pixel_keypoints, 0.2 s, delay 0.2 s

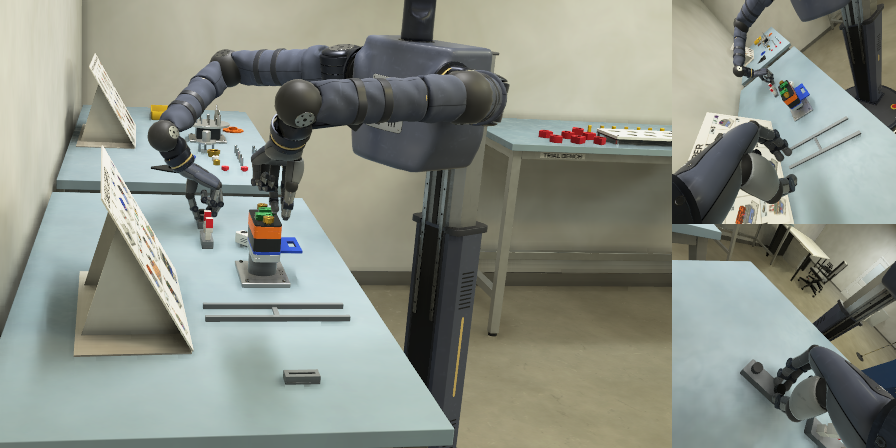R -323 -24 2281, -8 96 26, 93 -3 37, 9, tips 15 34 124, 24 57 126, 6 57 126, -10 40 60, -21 40 54. L -89 -26 1588, -8 96 26, 29 28 -91, 26, tips 14 -26 124, 24 -67 125, 6 -67 125, -10 -40 66, -22 -39 60. Base. Camera 1490, 8 -96 -27

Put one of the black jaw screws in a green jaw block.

R369410500363482500371482499t501511496i499494498m500494498r500501497l500501498 L451371500450482498443470501t500500500i500500500m500500500r500500500l500500500 B500500500
